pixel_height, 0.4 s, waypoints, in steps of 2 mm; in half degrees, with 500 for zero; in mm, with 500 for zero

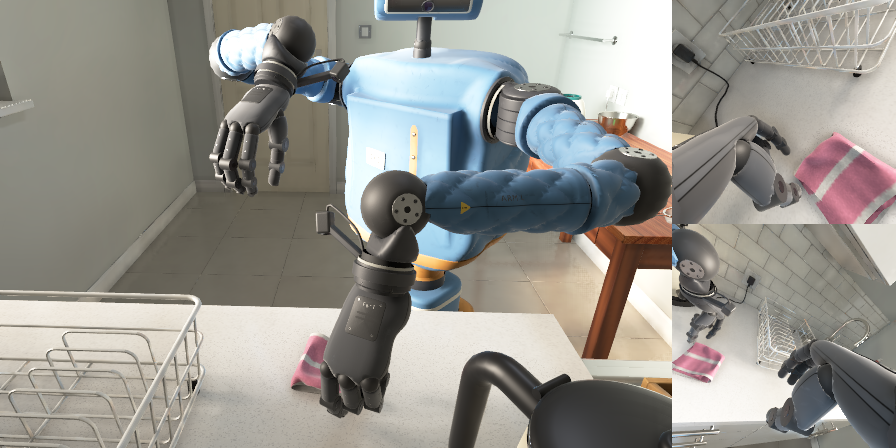R -111 226 622, -3 99 -11, -50 -12 -86, 45, tips 17 16 124, 26 77 125, 6 78 125, -15 78 121. L 24 398 392, 13 96 25, 45 -28 85, 25, tips 17 -17 123, 26 -75 125, 6 -44 75, -13 -40 67. Camera 1346, 0 43 90, 100 1 0

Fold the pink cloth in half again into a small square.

R260179560500500500501t500500500i500501500m500500500r500500500 L402348476490497505501t500501500i500500500m500500500r500500501
